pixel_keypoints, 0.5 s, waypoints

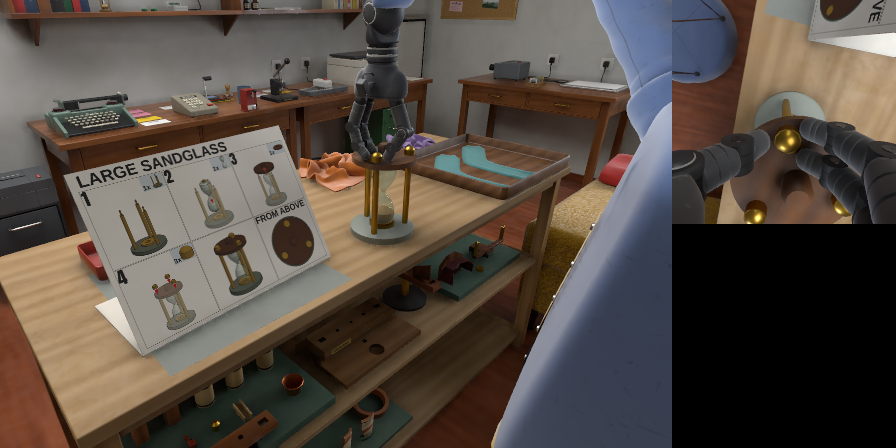R 90 -154 947, 1 90 44, -80 -25 54, 25, tips 0 -24 176, 15 23 178, -15 23 178. Base. Camera 493, -1 -90 -44

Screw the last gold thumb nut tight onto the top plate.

R543293496553381504530380488t500500500i500500500m500501500 B500500500
